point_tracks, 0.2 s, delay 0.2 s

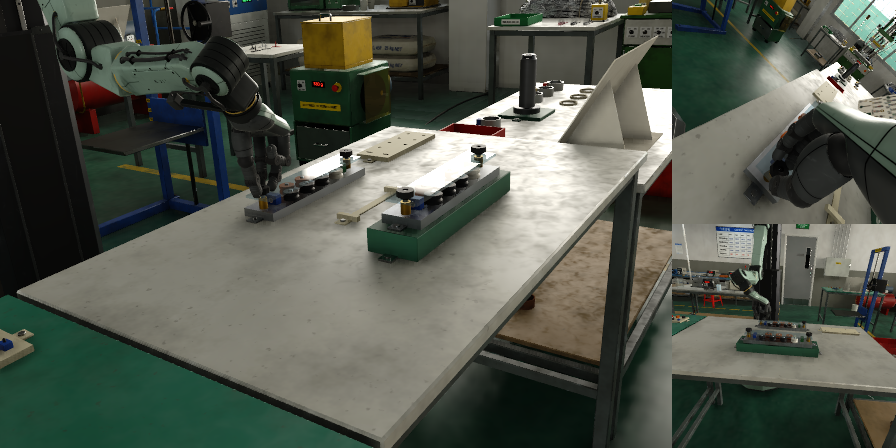R -135 -72 1213, 6 93 37, 36 -37 86, 19, tips 19 37 149, 31 75 150, 8 74 150, -13 48 73. Base. Camera 435, -6 -93 -37
0: (253.1, 117.6, 1.168)
1: (255.4, 186.4, 1.196)
2: (265.1, 179.7, 1.229)
3: (0.019, 0.037, 0.149)
4: (0.031, 0.075, 0.150)
5: (0.008, 0.074, 0.150)
6: (-0.013, 0.048, 0.073)
base: (0.000, 0.000, 0.000)

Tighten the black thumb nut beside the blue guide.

0: (253.0, 117.9, 1.168)
1: (254.8, 184.8, 1.206)
2: (265.7, 181.7, 1.219)
3: (0.021, 0.052, 0.145)
4: (0.029, 0.065, 0.147)
5: (0.008, 0.068, 0.147)
6: (-0.013, 0.050, 0.068)
